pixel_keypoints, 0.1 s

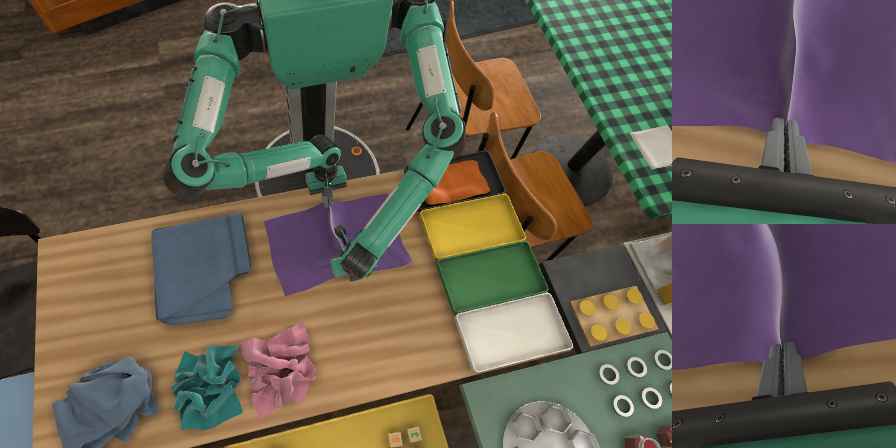R -25 -66 1401, 4 63 78, -96 23 -14, 3. L 34 123 1316, -10 17 98, 96 -23 14, 3. Base. Camera 1293, 3 -41 -91

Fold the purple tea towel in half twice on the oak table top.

R489420486496460488485464487 L517553485516556486506560486 B500500500
